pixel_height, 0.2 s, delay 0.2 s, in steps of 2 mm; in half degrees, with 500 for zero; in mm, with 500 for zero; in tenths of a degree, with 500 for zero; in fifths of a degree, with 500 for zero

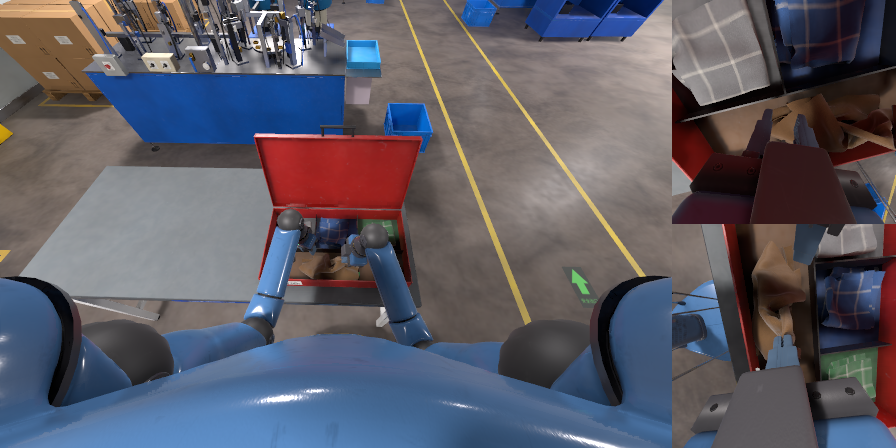R 36 745 317, -30 95 12, -4 -13 99, 2. L -107 785 376, 13 99 7, 90 -8 -42, 33. Base. Head 0 58. Camera 1671, 0 85 53, 100 0 0

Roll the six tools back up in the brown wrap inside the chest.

R346259463502499503498 L310249436496469501500 B500500500
